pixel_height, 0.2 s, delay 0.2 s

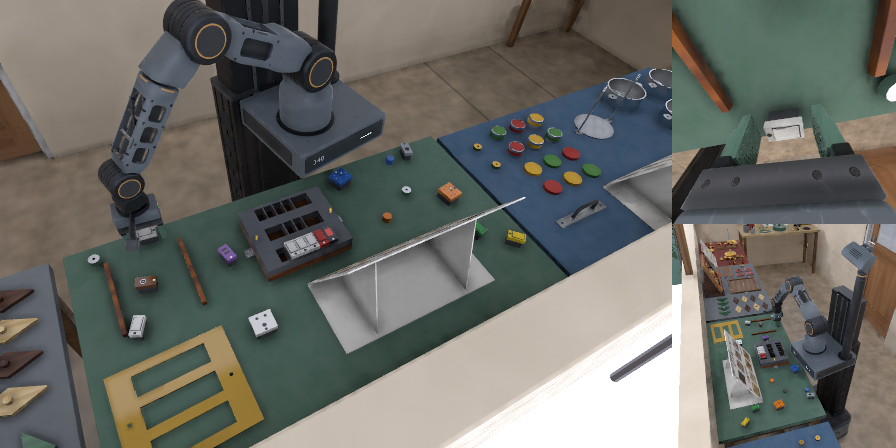R -402 880 654, 0 100 0, -91 0 -40, 64. Base. Camera 919, 5 78 63, 100 -6 0

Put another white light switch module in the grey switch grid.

R145233038500500500472 B500500500
